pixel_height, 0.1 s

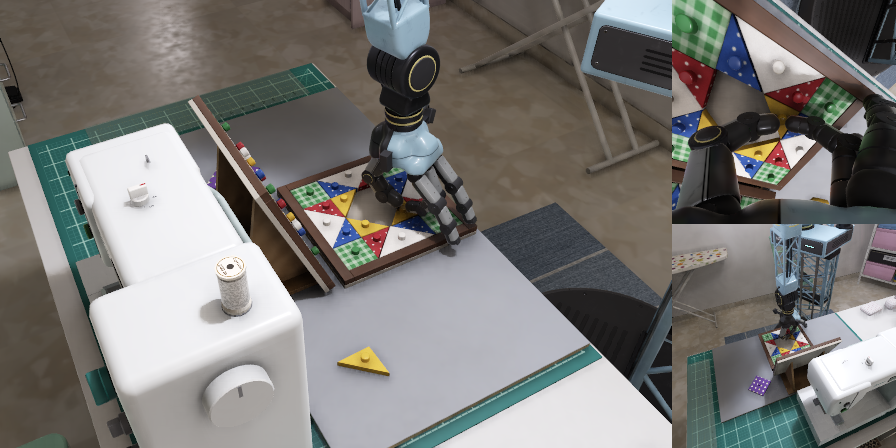R 108 818 896, 6 100 -4, 83 -7 -56, 6, tips 0 -17 158, 30 108 169, 0 12 160, -30 108 169. Camera 863, -1 69 72, 100 2 0

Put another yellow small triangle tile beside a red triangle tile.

R404207044500500500494t500501500i500500500m500498499r500500500
